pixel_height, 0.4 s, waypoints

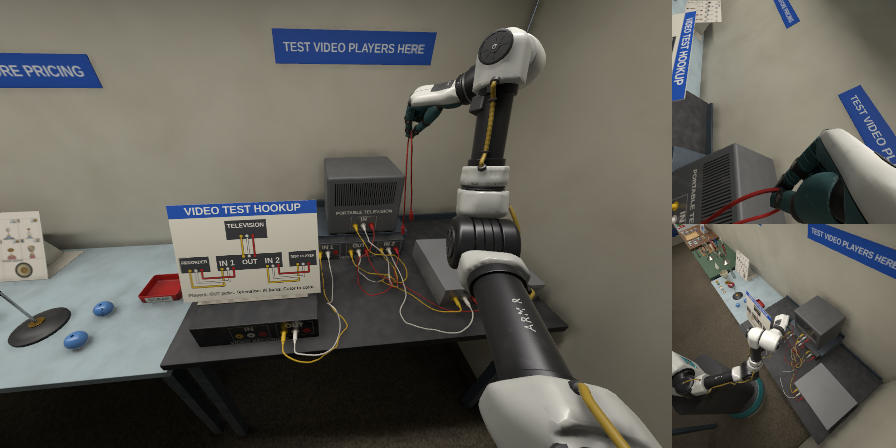R 192 122 602, -10 85 51, -86 -33 39, 0, tips 15 44 125, 17 50 125, 7 45 63, -10 43 56, -22 42 51. Base. Head -21 32. Camera 689, 0 56 83, 100 -1 0

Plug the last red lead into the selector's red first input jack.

R409132566500500500500t503520492i504482492m500500500r500500500l500500500 B483588499
